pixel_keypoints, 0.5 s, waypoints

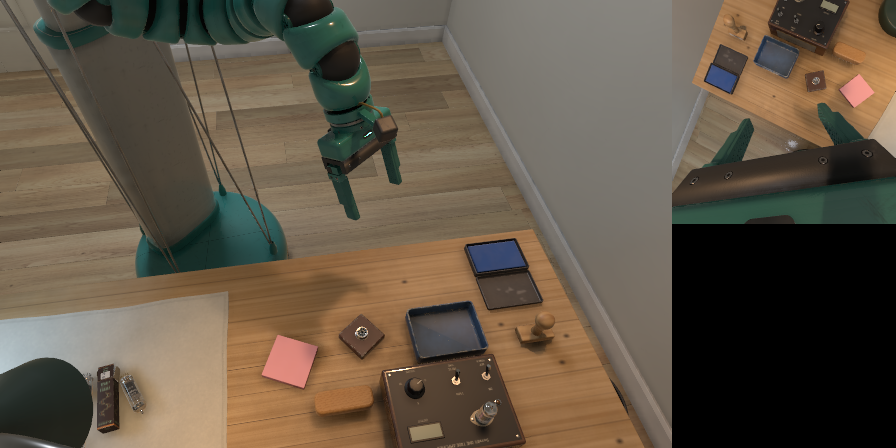R 59 -47 728, 29 78 55, -69 57 -45, 90. Camera 796, 1 -61 -79

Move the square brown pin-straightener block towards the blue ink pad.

R486446427541518422488586419
